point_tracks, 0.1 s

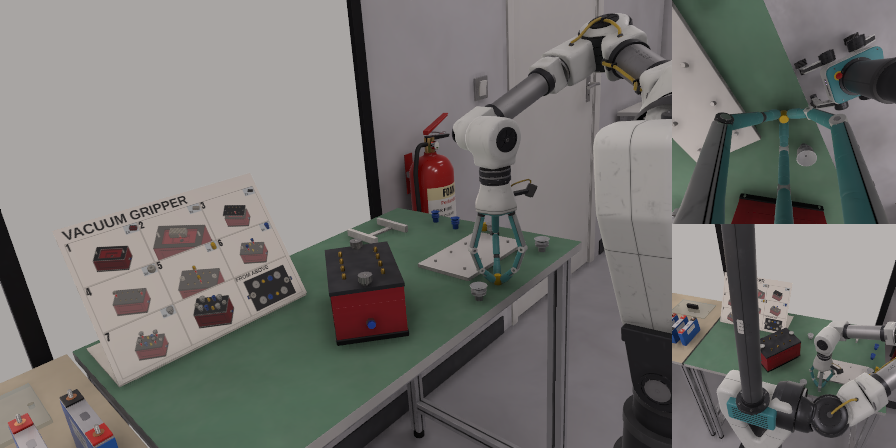R 337 107 1087, 13 94 33, -23 35 -91, 11, tips 0 -12 199, 10 6 200, -10 6 199. Base. Camera 517, -13 -94 -33
0: (495.2, 220.6, 1.047)
1: (496.3, 271.3, 1.101)
2: (497.0, 277.9, 1.073)
3: (0.000, -0.012, 0.199)
4: (0.010, 0.006, 0.200)
5: (-0.010, 0.006, 0.199)
base: (0.000, 0.000, 0.000)

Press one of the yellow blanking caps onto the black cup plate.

0: (495.1, 218.3, 1.046)
1: (496.3, 270.3, 1.094)
2: (496.8, 274.5, 1.076)
3: (0.000, -0.002, 0.195)
4: (-0.004, -0.002, 0.194)
5: (0.004, -0.002, 0.194)
